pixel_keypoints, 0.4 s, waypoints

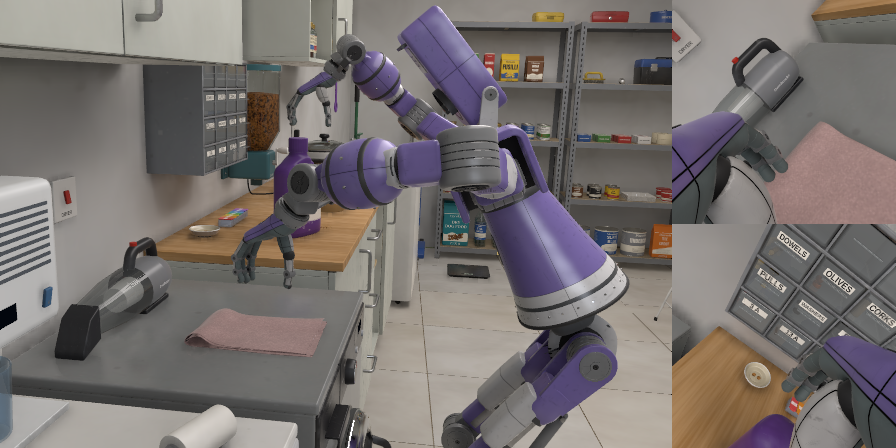R -70 -282 1858, -3 98 21, -99 -6 14, 84, tips 15 -3 125, 21 96 125, 3 96 126, -12 97 122. L -129 103 1292, -2 98 21, 87 12 -47, 71, tips 15 -4 124, 21 -90 125, 4 -90 125, -12 -91 122. Camera 502, 2 -98 -21

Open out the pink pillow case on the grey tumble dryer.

R481318436499391443456387428t500500500m500500500r500500500 L430493505450591506409577507t500500500i500500500m500501500r500500500
